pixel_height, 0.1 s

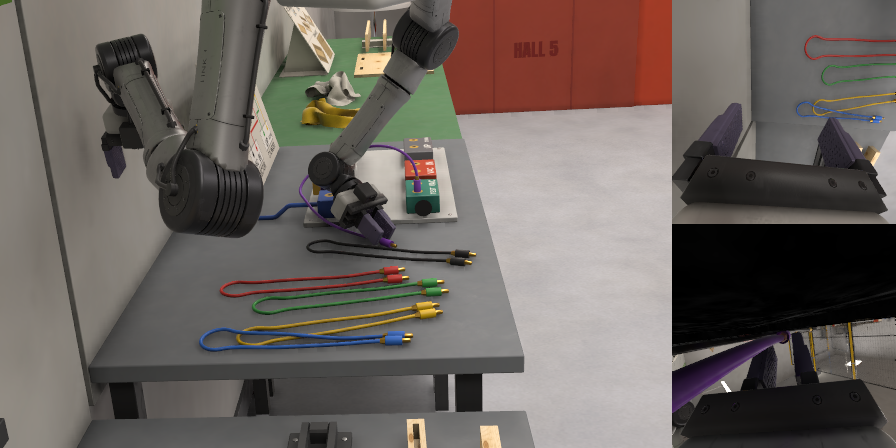R 49 638 1634, 54 54 -65, 76 2 65, 22. L -313 390 1343, 2 97 24, 99 1 -14, 94. Base. Camera 665, -2 35 94, 100 6 0

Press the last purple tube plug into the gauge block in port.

R381231027501500500506 L149165275 B500500500
